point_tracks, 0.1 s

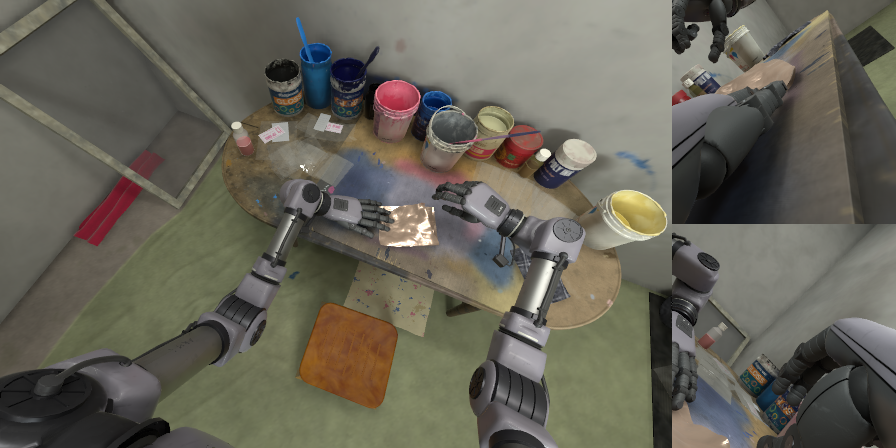R 268 -56 678, -50 -21 84, -61 -60 -51, 35, tips 15 22 124, 23 72 125, 5 72 125, -11 40 66, -27 38 59. L 60 15 807, 33 42 85, -94 5 34, 31, tips 56 -104 74, 30 -144 96, 5 -155 100, -20 -145 96, -44 -122 85. Base. Camera 1197, 0 -42 -91
0: (488.7, 208.3, 0.577)
1: (446.3, 207.5, 0.692)
2: (437.3, 193.4, 0.664)
3: (0.015, 0.022, 0.124)
4: (0.023, 0.072, 0.125)
5: (0.005, 0.072, 0.125)
6: (-0.011, 0.040, 0.066)
7: (-0.027, 0.038, 0.059)
10: (343.1, 209.5, 0.705)
11: (347.1, 228.5, 0.815)
12: (363.5, 227.7, 0.798)
13: (0.056, -0.104, 0.074)
14: (0.030, -0.144, 0.096)
15: (0.005, -0.155, 0.100)
16: (-0.020, -0.145, 0.096)
17: (-0.044, -0.122, 0.085)
base: (0.000, 0.000, 0.000)

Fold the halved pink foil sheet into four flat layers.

0: (488.4, 209.0, 0.577)
1: (446.1, 208.1, 0.692)
2: (437.1, 194.0, 0.664)
5: (0.005, 0.072, 0.126)
7: (-0.027, 0.038, 0.060)
10: (343.7, 211.5, 0.712)
11: (347.7, 230.4, 0.820)
12: (359.2, 230.0, 0.810)
13: (0.056, -0.103, 0.074)
14: (0.029, -0.138, 0.102)
15: (0.005, -0.142, 0.113)
16: (-0.019, -0.140, 0.102)
